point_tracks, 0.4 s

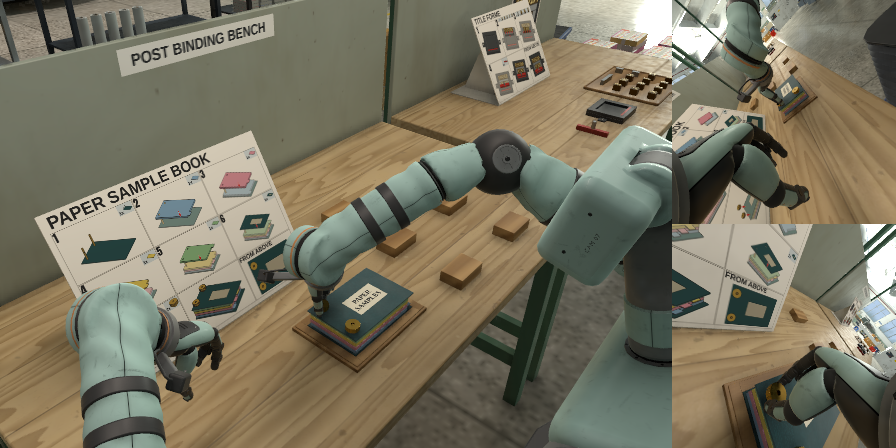R -24 137 970, -1 84 55, 20 -54 82, 11, tips 13 22 104, 13 54 105, 6 37 53. L -178 204 746, -1 83 55, -44 49 -75, 29, tips 12 -11 105, 13 -67 105, 5 -37 62. Base. Camera 711, 1 -84 -55
0: (321.1, 246.1, 0.904)
1: (319.1, 308.4, 0.957)
2: (323.0, 296.8, 0.982)
3: (0.013, 0.022, 0.104)
4: (0.013, 0.054, 0.105)
5: (0.006, 0.037, 0.053)
10: (188.8, 308.8, 0.680)
11: (189.3, 389.4, 0.728)
12: (212.0, 363.9, 0.765)
13: (0.012, -0.011, 0.105)
14: (0.013, -0.067, 0.105)
15: (0.005, -0.037, 0.062)
base: (0.000, 0.000, 0.000)

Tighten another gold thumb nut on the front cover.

0: (320.7, 246.0, 0.903)
1: (319.9, 308.7, 0.956)
2: (321.9, 296.3, 0.983)
3: (0.013, 0.021, 0.104)
4: (0.013, 0.056, 0.106)
5: (0.006, 0.037, 0.052)
10: (188.4, 309.2, 0.680)
11: (188.9, 389.8, 0.728)
12: (211.8, 364.1, 0.764)
15: (0.005, -0.037, 0.061)
